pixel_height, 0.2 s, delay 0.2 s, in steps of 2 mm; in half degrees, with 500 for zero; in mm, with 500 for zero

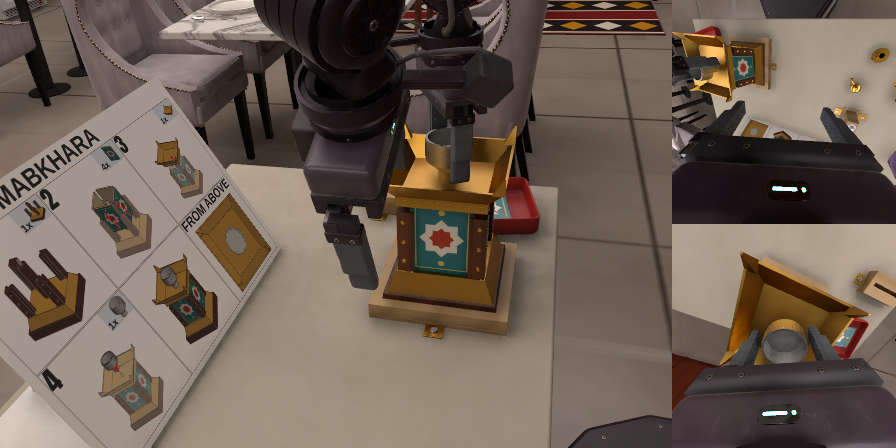R 108 345 688, 1 100 0, -18 0 98, 69. L 15 271 451, 12 91 39, -27 41 -87, 110. Camera 1296, -4 53 85, 100 8 0

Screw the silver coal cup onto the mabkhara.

R448156476499500500460 L378211512
